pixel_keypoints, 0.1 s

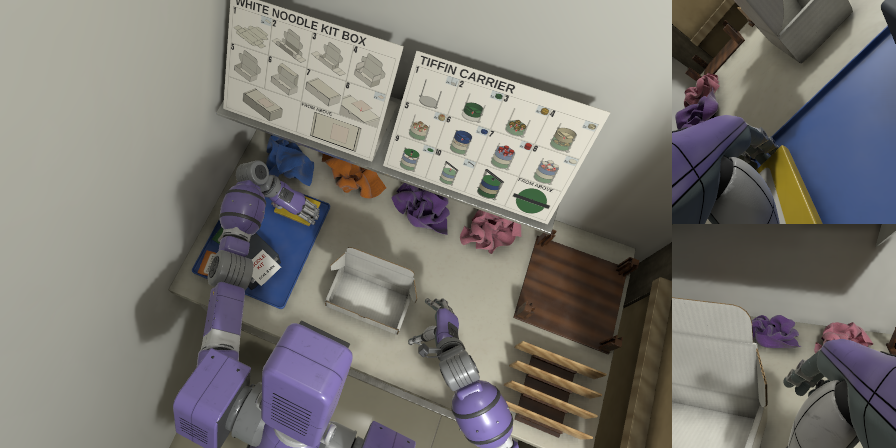R 219 249 1383, -44 12 89, 46 -82 34, 96, tips 15 -10 124, 21 103 125, 4 104 125, -12 104 122. L -127 -35 1661, 8 26 96, -91 -38 17, 96, tips 16 19 119, 21 -112 121, 4 -111 123, -13 -111 120. Base. Camera 2332, -1 -39 -92

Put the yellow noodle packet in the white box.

R614647500t500501500i500500500m500500500r500500500 L451462481439469483474491483t498493502i500509503m500505501r500503501 B500500500
